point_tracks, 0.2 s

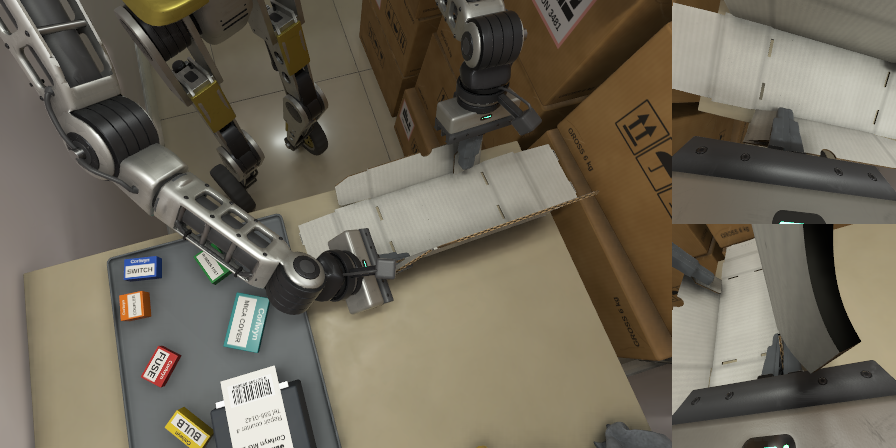R 106 61 613, 75 -6 66, 30 92 -26, 3. L 223 -109 653, 12 60 79, -94 32 -10, 0. Base. Camera 642, 1 -27 -96
0: (346.7, 271.8, 0.534)
1: (398.8, 254.4, 0.616)
2: (403.7, 267.6, 0.610)
10: (478.0, 99.2, 0.557)
11: (460.0, 160.9, 0.652)
12: (470.7, 157.4, 0.654)
base: (0.000, 0.000, 0.000)

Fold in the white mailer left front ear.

0: (346.7, 271.5, 0.539)
1: (398.3, 255.3, 0.622)
2: (402.5, 267.0, 0.616)
10: (471.3, 104.4, 0.553)
11: (455.3, 167.4, 0.644)
12: (466.1, 164.0, 0.646)
